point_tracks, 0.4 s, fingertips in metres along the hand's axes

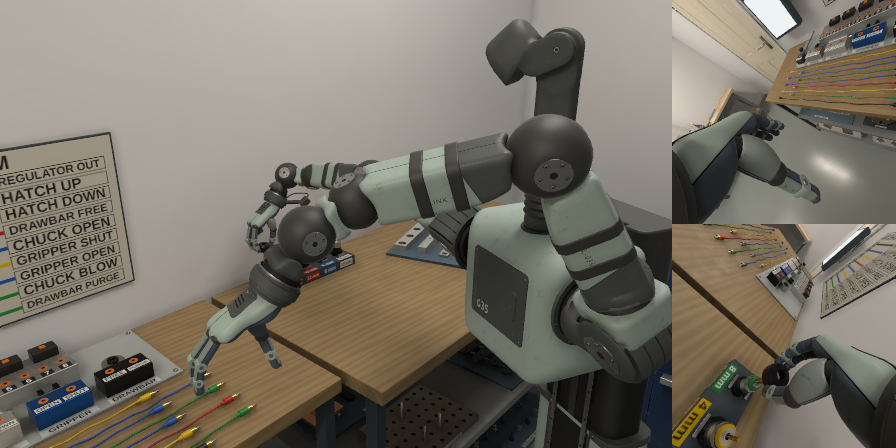R -195 59 1526, 3 94 35, -80 23 -55, 28, tips 12 18 105, 20 59 105, 5 59 105, -8 36 47. L -126 187 724, 3 94 35, 94 -14 30, 81, tips 13 10 103, 18 -89 104, 3 -89 105, -11 -90 102. Base. Camera 1579, -3 -94 -35
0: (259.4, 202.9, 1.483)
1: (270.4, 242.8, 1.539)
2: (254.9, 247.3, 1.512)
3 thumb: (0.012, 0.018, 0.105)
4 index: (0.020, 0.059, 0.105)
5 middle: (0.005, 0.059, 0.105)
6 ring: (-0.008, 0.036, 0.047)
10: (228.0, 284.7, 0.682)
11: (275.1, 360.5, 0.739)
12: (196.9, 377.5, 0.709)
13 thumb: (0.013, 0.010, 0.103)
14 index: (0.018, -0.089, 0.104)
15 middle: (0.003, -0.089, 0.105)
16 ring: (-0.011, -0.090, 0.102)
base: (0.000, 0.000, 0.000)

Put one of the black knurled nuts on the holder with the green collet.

0: (260.0, 212.5, 1.493)
1: (268.8, 252.5, 1.544)
2: (257.9, 255.8, 1.526)
3 thumb: (0.013, 0.022, 0.104)
4 index: (0.019, 0.056, 0.105)
5 middle: (0.005, 0.057, 0.104)
6 ring: (-0.008, 0.035, 0.051)
10: (228.0, 284.7, 0.682)
11: (275.0, 360.5, 0.739)
12: (196.8, 377.6, 0.709)
